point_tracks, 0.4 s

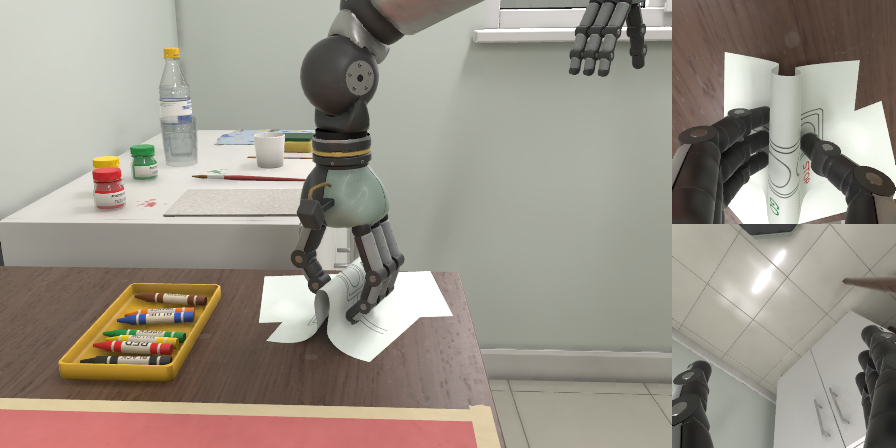R 425 -248 1062, 2 96 29, -76 21 -62, 126, tips 0 -75 145, 23 74 147, 0 74 147, -23 74 147. L 11 78 749, 3 96 29, -90 -10 43, 24, tips 0 23 145, 23 -18 147, 0 -19 147, -23 -20 147. Camera 1088, -1 -96 -29
0: (622.2, -23.0, 1.027)
1: (637.2, 57.7, 1.108)
2: (588.7, 63.4, 1.017)
3: (0.000, -0.075, 0.145)
4: (0.023, 0.074, 0.147)
5: (0.000, 0.074, 0.147)
6: (-0.023, 0.074, 0.147)
10: (342.0, 187.4, 0.715)
11: (327.0, 293.0, 0.759)
12: (364.1, 298.8, 0.740)
13: (0.000, 0.023, 0.145)
14: (0.023, -0.018, 0.147)
15: (0.000, -0.019, 0.147)
16: (-0.023, -0.020, 0.147)

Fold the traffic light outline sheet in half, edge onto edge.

0: (622.0, -22.7, 1.027)
1: (637.0, 57.9, 1.108)
2: (588.4, 63.7, 1.017)
10: (341.4, 166.6, 0.709)
11: (332.9, 275.2, 0.749)
12: (356.9, 278.7, 0.737)
13: (0.000, 0.015, 0.145)
14: (0.023, -0.010, 0.146)
15: (0.000, -0.009, 0.146)
16: (-0.023, -0.010, 0.146)
